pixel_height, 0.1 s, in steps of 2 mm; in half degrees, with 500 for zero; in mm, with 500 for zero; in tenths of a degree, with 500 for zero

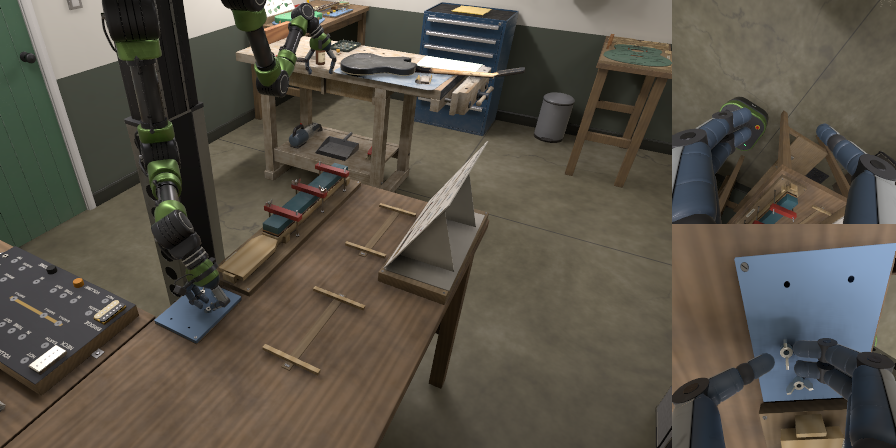R -314 897 902, 0 100 0, -89 0 46, 18, tips 0 -18 129, 12 17 131, -12 17 131. L -56 640 2073, 0 100 0, 100 0 2, 71, tips 0 45 145, 12 -43 146, -12 -44 146. Base. Camera 1787, 1 57 82, 100 -2 0

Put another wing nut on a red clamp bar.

R208307444500500500501t500500500i500500500m500500500 L319069574t500501499i500500500m500500500 B500500500
